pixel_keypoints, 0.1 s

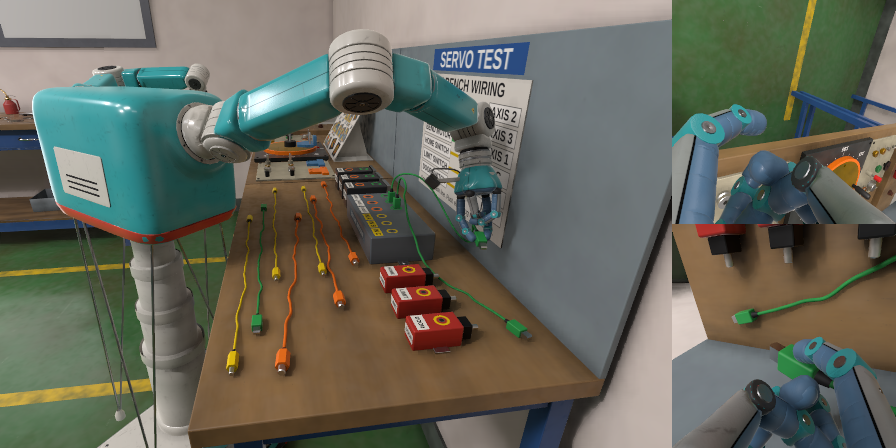R 279 18 733, 8 100 -5, 68 -2 73, 0, tips 0 26 79, 18 0 126, 0 19 126, 15 0 92. L -510 -371 1453, -22 55 81, -87 -48 8, 0, tips 0 -26 79, 25 0 123, 0 -25 124, 15 0 92. Base. Camera 1256, 0 -92 -39

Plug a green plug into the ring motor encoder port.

R634396493634489514639488513t500497506i487500495m500486494r504500491 L364315500t500503506i500500500m500500500r503500491 B500500500
